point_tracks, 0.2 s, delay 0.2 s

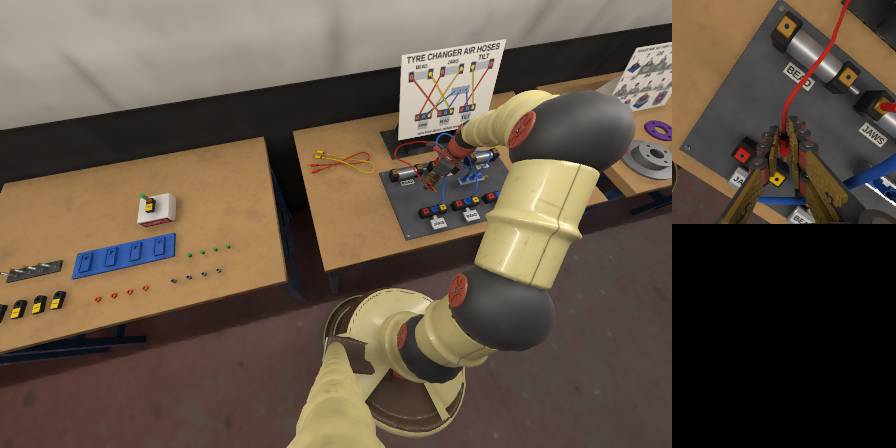R 376 -162 911, -7 36 93, 59 -73 33, 12. Base. Camera 865, 0 -42 -91
0: (442.7, 165.5, 0.800)
1: (425.5, 185.8, 0.906)
2: (429.1, 180.6, 0.917)
base: (0.000, 0.000, 0.000)

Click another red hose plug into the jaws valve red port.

0: (443.1, 165.0, 0.791)
1: (426.1, 184.4, 0.900)
2: (428.4, 181.0, 0.906)
